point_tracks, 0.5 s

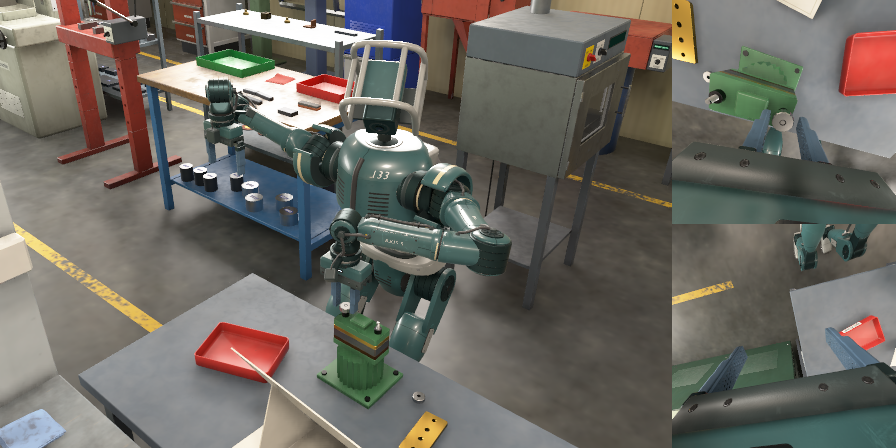R -303 -165 1697, 0 87 50, 76 33 -57, 110. L 21 185 1421, 0 87 50, -81 -29 51, 38. Base. Camera 1867, 0 -87 -50
0: (221.5, 122.2, 1.637)
1: (210.3, 157.1, 1.734)
2: (241.2, 170.0, 1.660)
10: (344.8, 259.5, 1.362)
11: (334.2, 298.6, 1.436)
12: (354.5, 307.5, 1.407)
base: (0.000, 0.000, 0.000)

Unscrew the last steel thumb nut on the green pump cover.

0: (221.5, 122.0, 1.637)
1: (210.2, 156.9, 1.734)
2: (241.1, 169.8, 1.660)
10: (344.7, 259.4, 1.362)
11: (342.1, 300.5, 1.429)
12: (346.1, 305.2, 1.414)
